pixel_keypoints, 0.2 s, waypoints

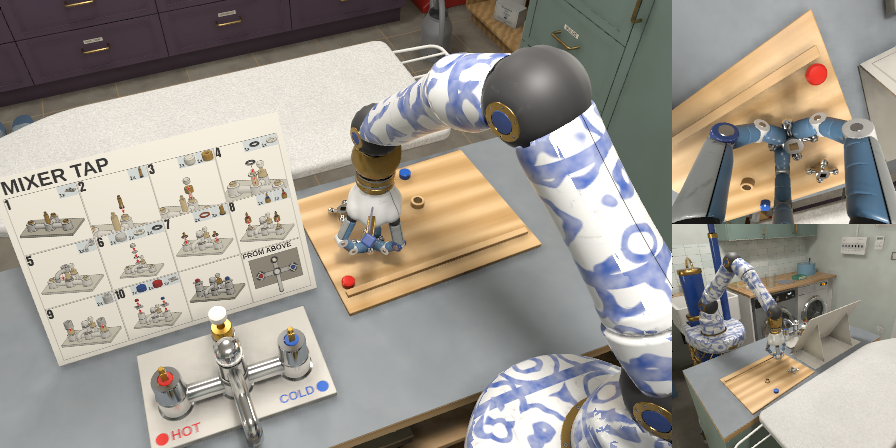R 63 38 1068, 2 68 73, -79 -44 43, 14, tips 0 -6 131, 17 8 132, -18 8 132. Base. Camera 853, -3 -68 -73

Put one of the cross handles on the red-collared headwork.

R527460478530541482521532477t500503497i490498495m509497495 B500500500
